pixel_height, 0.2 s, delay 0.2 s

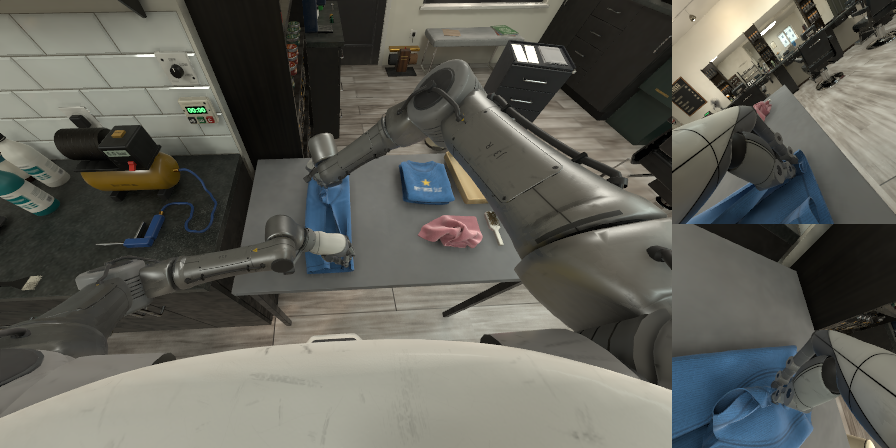R -46 641 592, 33 94 1, -62 21 76, 0, tips 17 41 135, 25 53 135, 4 51 135, -11 51 131. L 27 654 279, 31 95 1, -95 31 -4, 0, tips 17 -43 134, 27 -54 136, 6 -53 136, -11 -51 131. Base. Camera 684, 0 84 54, 100 0 0

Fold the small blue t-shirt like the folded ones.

R323183041506516499500t506542479i495478489m502489494r500501500 L343260029t505462480i492522489m499514492r500499500 B500500500
